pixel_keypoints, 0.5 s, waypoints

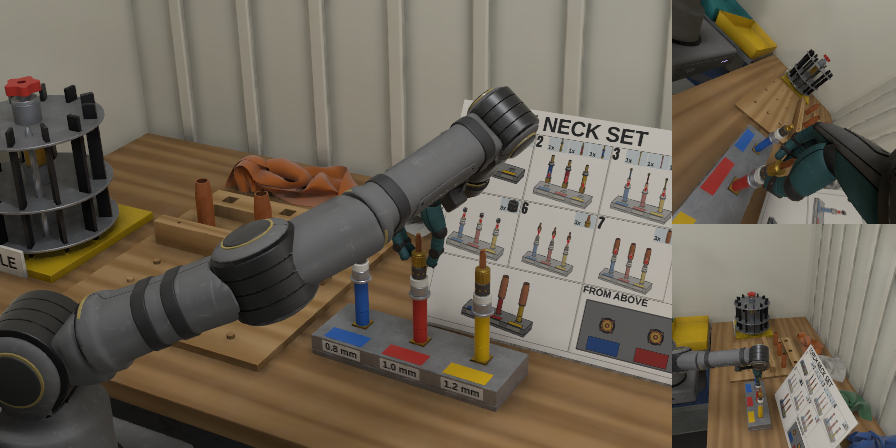R 100 36 1348, 5 89 45, -75 -26 60, 24, tips 13 21 105, 18 57 105, 4 58 105. Base. Camera 792, -5 -89 -45

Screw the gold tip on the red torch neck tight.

R580408501592550503570539498t500506500i500495500m500493500 B500500500
